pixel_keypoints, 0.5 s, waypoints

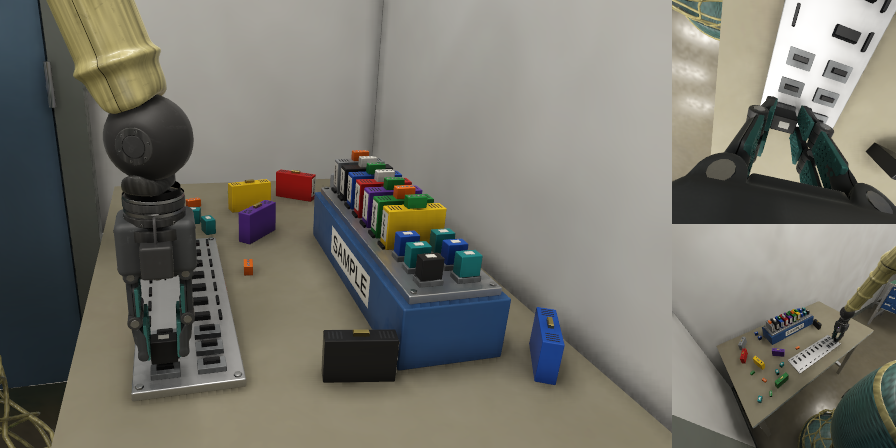R -200 127 658, -5 93 36, 96 -6 27, 29. Base. Camera 435, 5 -93 -37

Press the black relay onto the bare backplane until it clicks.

R320537508317677514335674502
